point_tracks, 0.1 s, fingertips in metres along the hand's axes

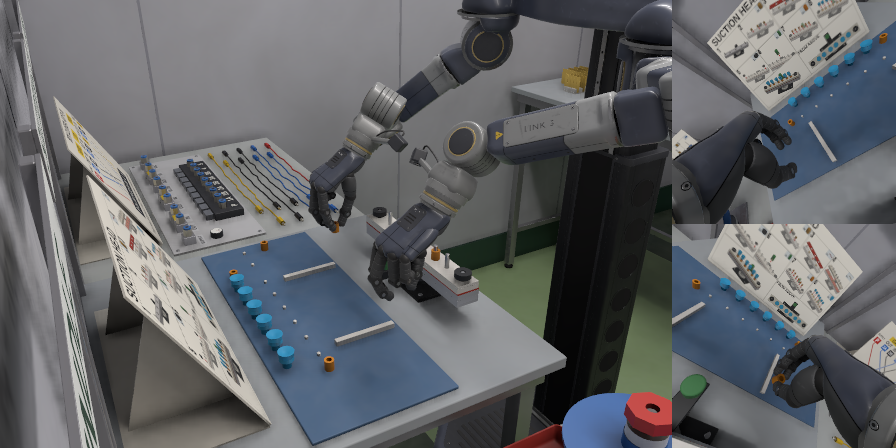R -3 -5 1164, 2 90 44, -90 21 -38, 8, tips 15 33 124, 24 55 126, 6 57 125, -10 43 56, -22 41 51. L 98 96 945, 4 89 45, 90 -23 37, 28, tips 15 -25 124, 24 -68 126, 7 -68 126, -10 -40 66, -21 -39 59. Base. Camera 625, -3 -89 -45
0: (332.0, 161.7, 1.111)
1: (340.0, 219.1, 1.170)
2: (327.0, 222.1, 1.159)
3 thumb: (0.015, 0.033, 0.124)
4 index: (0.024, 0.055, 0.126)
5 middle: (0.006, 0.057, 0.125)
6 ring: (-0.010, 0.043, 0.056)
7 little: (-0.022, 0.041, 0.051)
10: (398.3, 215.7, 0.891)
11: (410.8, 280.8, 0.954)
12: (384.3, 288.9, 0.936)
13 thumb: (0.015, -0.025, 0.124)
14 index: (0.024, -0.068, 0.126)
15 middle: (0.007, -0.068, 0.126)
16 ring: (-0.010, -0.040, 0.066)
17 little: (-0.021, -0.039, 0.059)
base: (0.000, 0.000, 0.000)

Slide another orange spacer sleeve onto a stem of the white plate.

0: (361.1, 155.5, 1.098)
1: (366.5, 214.0, 1.155)
2: (357.1, 216.3, 1.148)
3 thumb: (0.016, 0.044, 0.121)
4 index: (0.023, 0.050, 0.124)
5 middle: (0.006, 0.051, 0.123)
6 ring: (-0.011, 0.043, 0.056)
7 little: (-0.021, 0.041, 0.051)
10: (372.5, 234.6, 0.873)
11: (386.5, 299.8, 0.936)
12: (359.2, 308.2, 0.918)
17 little: (-0.021, -0.040, 0.059)
